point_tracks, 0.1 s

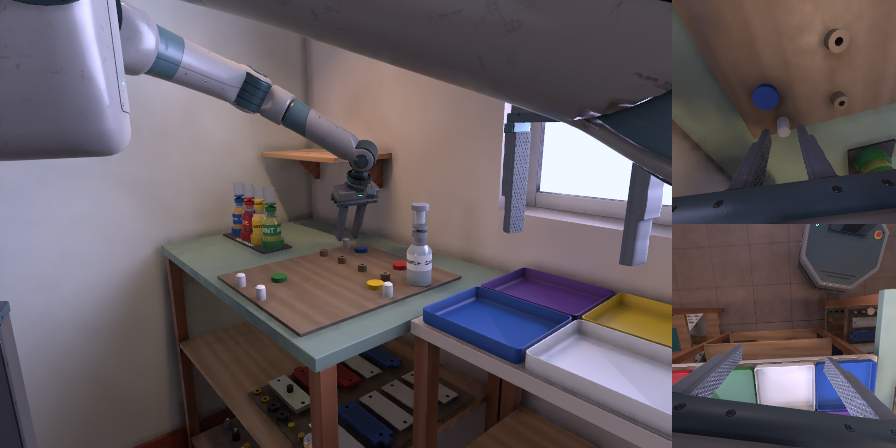R 246 12 455, 2 97 23, -43 -20 88, 128. L 33 32 1270, -16 82 55, -88 13 -45, 41. Base. Camera 374, -3 -97 -23
0: (576.5, 118.5, 0.428)
1: (637.8, 251.7, 0.390)
2: (510.0, 220.7, 0.521)
10: (353.2, 199.5, 1.204)
11: (336.9, 235.2, 1.256)
12: (354.8, 232.3, 1.283)
base: (0.000, 0.000, 0.000)

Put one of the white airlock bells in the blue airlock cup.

0: (576.3, 118.5, 0.428)
1: (637.7, 251.7, 0.390)
2: (509.9, 220.7, 0.521)
10: (353.4, 201.8, 1.206)
11: (337.2, 237.5, 1.258)
12: (355.0, 234.5, 1.285)
